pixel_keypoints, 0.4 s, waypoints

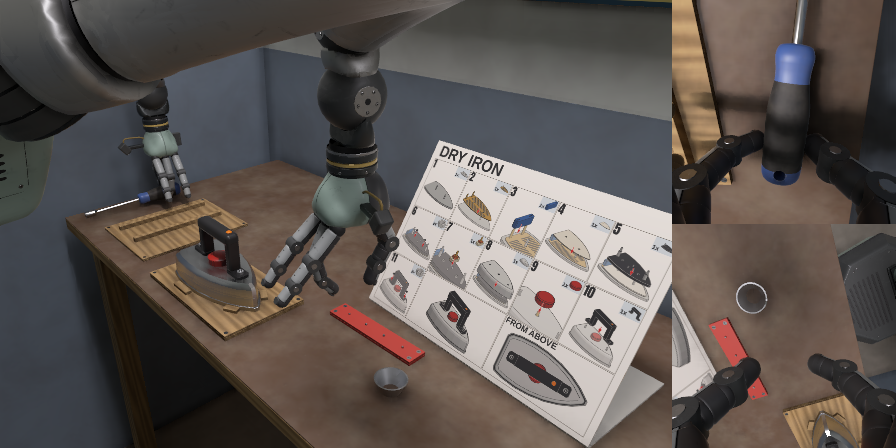R 20 69 718, 1 90 43, -91 19 -38, 36, tips 0 -28 145, 23 102 130, 0 26 146, -23 102 129. L -422 -90 1402, 5 93 37, -56 -28 78, 28, tips 0 24 144, 23 -85 141, 0 -22 147, -23 -86 141. Base. Camera 550, -1 -90 -43

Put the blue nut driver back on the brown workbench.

R515449500536572501493588498t500499500i500501500m500500500r500501499 L324381505330449500334454509t500496499i500500501m500507498r500500500 B500500500
